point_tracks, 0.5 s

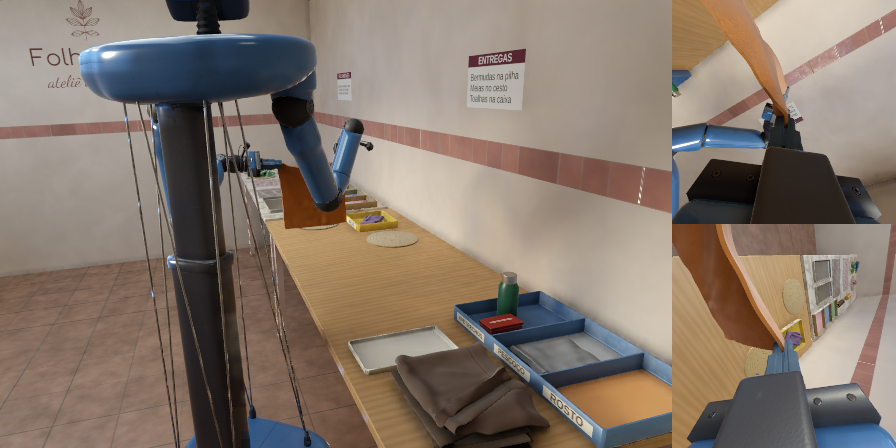R 18 -252 1942, -21 43 88, -16 -90 41, 3. L -227 -235 1882, 96 -2 27, -17 -82 54, 3. Base. Camera 720, -4 -96 -28
0: (346.2, 144.1, 1.837)
1: (340.0, 163.5, 1.937)
2: (339.1, 158.8, 1.946)
10: (246.7, 163.0, 1.849)
11: (277.2, 161.2, 1.888)
12: (277.8, 165.6, 1.875)
base: (0.000, 0.000, 0.000)

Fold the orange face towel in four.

0: (344.0, 141.0, 1.833)
1: (339.0, 160.8, 1.933)
2: (337.9, 156.6, 1.942)
10: (245.6, 165.3, 1.848)
11: (276.1, 162.6, 1.884)
12: (276.7, 166.5, 1.874)
